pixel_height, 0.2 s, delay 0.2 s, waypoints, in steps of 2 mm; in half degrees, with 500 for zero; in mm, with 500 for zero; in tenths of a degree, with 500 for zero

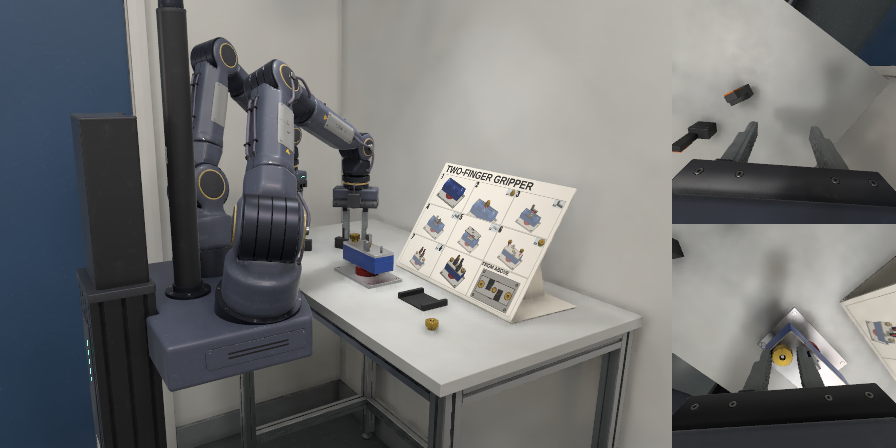R 51 380 1410, 0 100 -1, 99 0 -16, 32. L -141 374 1651, 0 100 0, -84 0 54, 66. Base. Camera 1326, 0 24 97, 100 0 0

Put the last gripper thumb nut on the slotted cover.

R359224488501458500515 L287210476500501500500 B500500500
